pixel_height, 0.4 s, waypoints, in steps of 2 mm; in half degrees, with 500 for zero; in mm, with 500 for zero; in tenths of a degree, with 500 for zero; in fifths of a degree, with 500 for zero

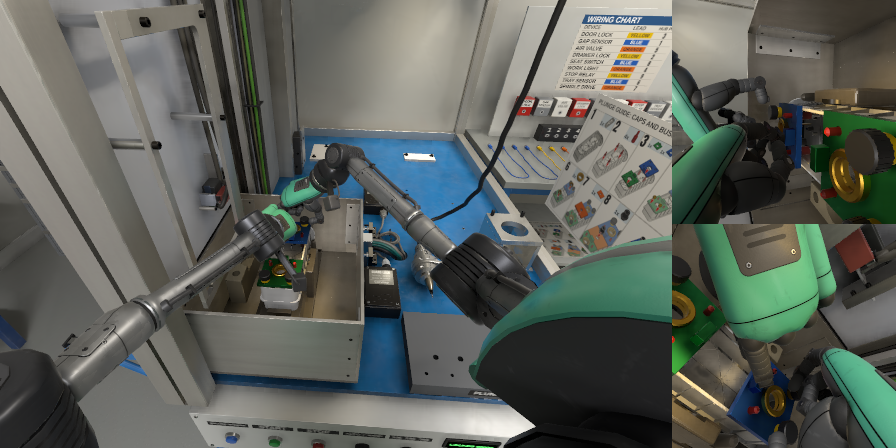R -81 453 609, 1 97 24, -100 -1 7, 28, tips 16 17 107, 16 76 108, 6 44 74, -10 40 66, -22 39 60. L -147 452 535, -54 73 42, -59 4 -81, 0, tips 33 -78 95, 28 -110 121, 5 -40 64, -10 -37 59, -22 -38 54. Base. Head -36 36. Camera 1436, 1 60 80, 100 -2 0

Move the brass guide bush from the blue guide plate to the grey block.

R294226483500500500501t500500500i500500500m500500500r500500500l501500499 L265245489496500502500t500500500i510509502m500500500r500500501l500500500 B500500500
